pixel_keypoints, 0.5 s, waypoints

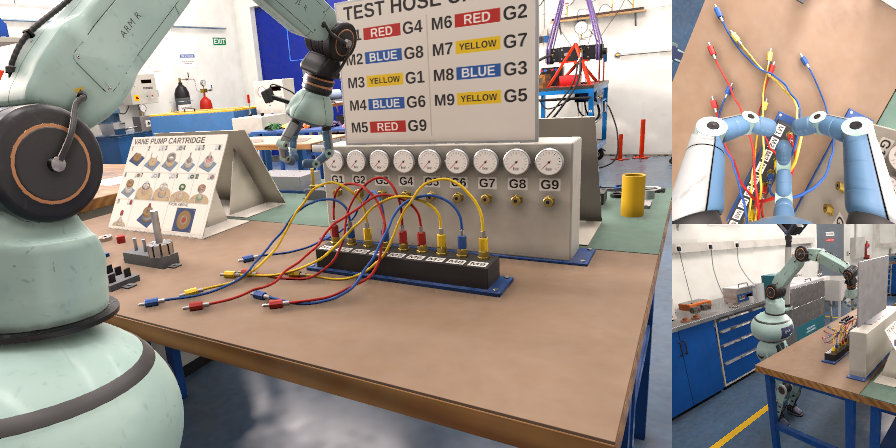R -80 -120 1094, -28 90 33, 58 -12 81, 21, tips 0 -18 132, 16 9 132, -16 9 132. Base. Camera 1179, -9 -96 -25

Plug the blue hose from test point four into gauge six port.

R446353601425430586439434575t500500499i500499500m500500500
